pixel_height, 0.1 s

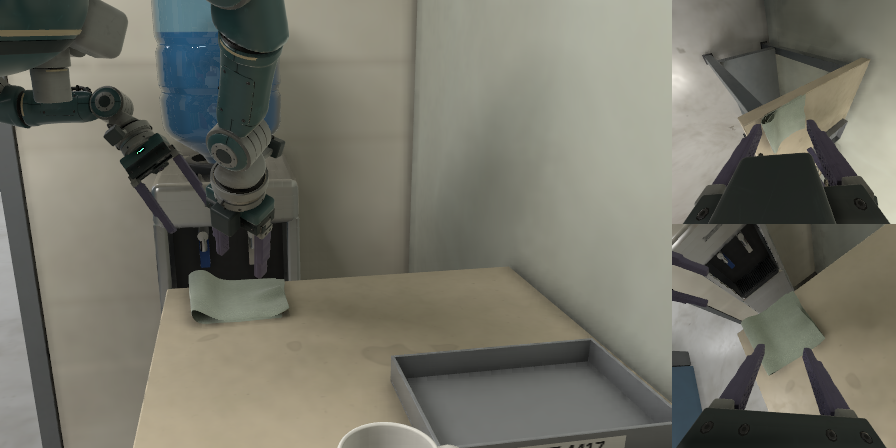R -135 310 845, -10 83 55, 84 37 -40, 56. L -251 298 1032, 59 75 -32, 81 -57 15, 66. Camera 409, 0 30 96, 100 0 0

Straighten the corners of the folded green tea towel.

R237256098494507501502 L182210112500501499500
